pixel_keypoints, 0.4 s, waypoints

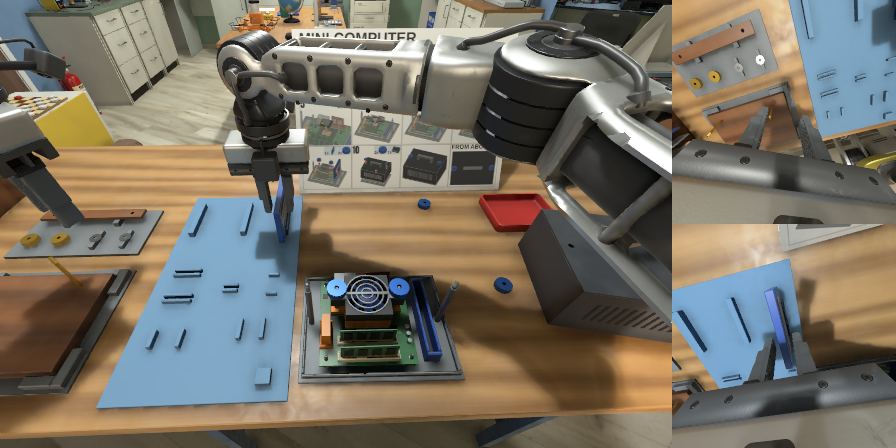R -95 -34 474, 0 71 70, 100 -3 3, 24. L -334 -20 340, 0 72 70, 87 34 -35, 44. Base. Head -6 45. Camera 372, 0 -71 -70

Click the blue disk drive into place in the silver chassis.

R430369500436468500449468499 L137324501237486501209461501 E499500
